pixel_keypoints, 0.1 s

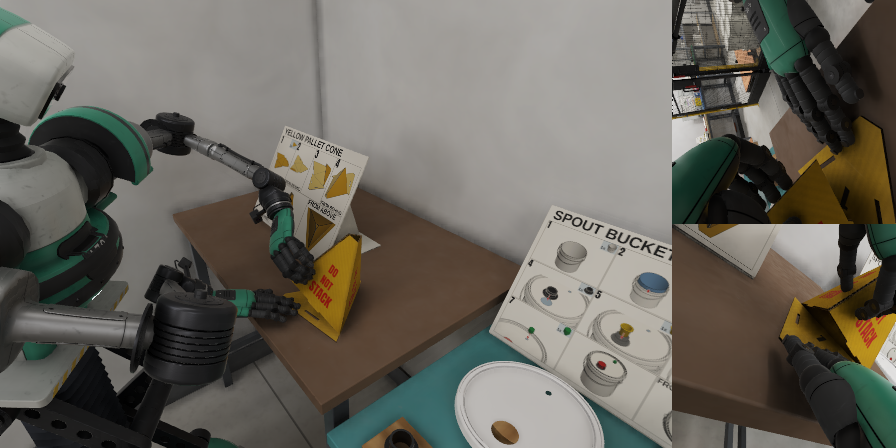R -181 230 889, 30 81 50, 93 -38 6, 29, tips 55 104 74, 27 143 98, 4 153 102, -17 145 97, -40 122 85. L -56 98 866, 75 66 10, 39 -56 73, 23, tips 15 -37 123, 21 -77 125, 4 -73 125, -12 -71 121, -28 -73 109. Base. Camera 1392, -4 -88 -46

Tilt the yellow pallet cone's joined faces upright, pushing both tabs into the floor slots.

R400598505411662504426654504t500500500i501500498m500475521r500501500l500500500 L431515503476562497471574510t501497499i500501500m500501500r500500500l500500500 B500500500
